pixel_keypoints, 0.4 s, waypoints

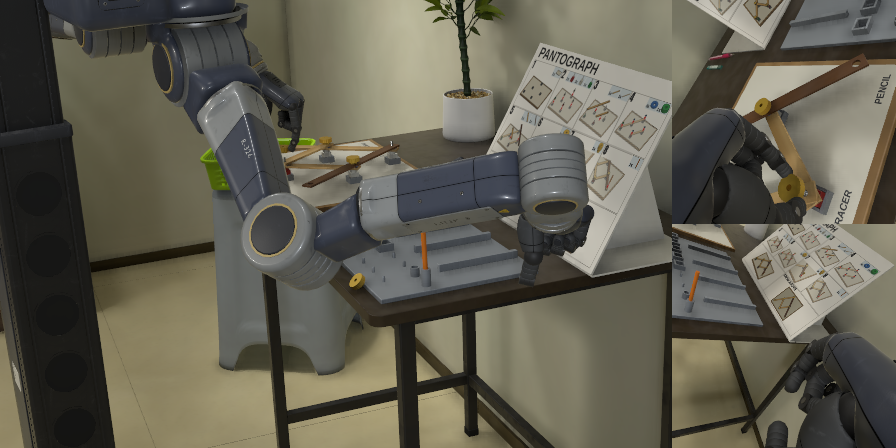R 232 52 1323, -2 80 59, 32 -56 77, 16, tips 18 25 107, 17 68 108, 6 43 74, -10 40 66, -22 39 60. L -99 -151 2119, 6 94 33, -93 -7 35, 10, tips 15 -29 124, 15 -63 126, 6 -45 63, -10 -43 56, -22 -41 51. Base. Camera 629, -6 -94 -33

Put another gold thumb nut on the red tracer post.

R708439500691579499697548501t500500500i500500500m500500500r500500499l500501500 L442293501443385501452385502t501486496i502515495m500500501r500501500l500500500 B500500500
